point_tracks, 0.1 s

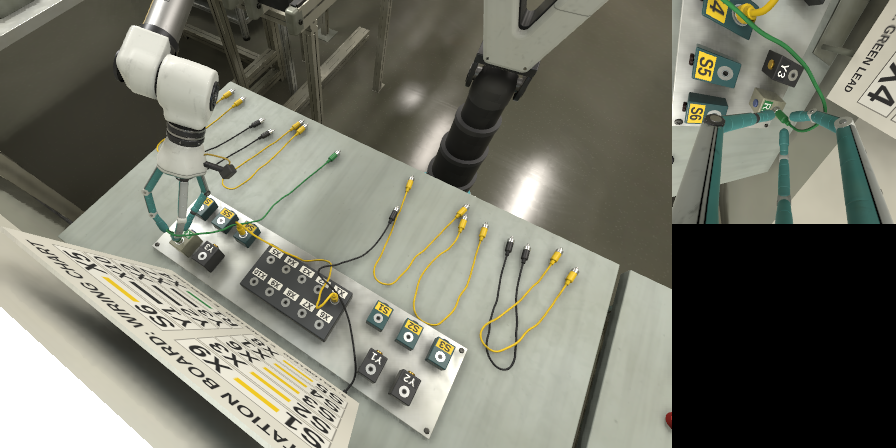R -329 12 670, -35 78 52, -51 31 -80, 25, tips 0 -22 199, 14 8 199, -15 9 199. Base. Camera 688, -2 -46 -89
0: (179.5, 179.1, 0.607)
1: (183.2, 225.5, 0.688)
2: (163.6, 232.7, 0.652)
3: (0.000, -0.022, 0.199)
4: (0.014, 0.008, 0.199)
5: (-0.015, 0.009, 0.199)
base: (0.000, 0.000, 0.000)

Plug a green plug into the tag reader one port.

0: (190.0, 161.3, 0.594)
1: (193.1, 210.5, 0.675)
2: (173.1, 217.2, 0.639)
4: (0.015, 0.009, 0.200)
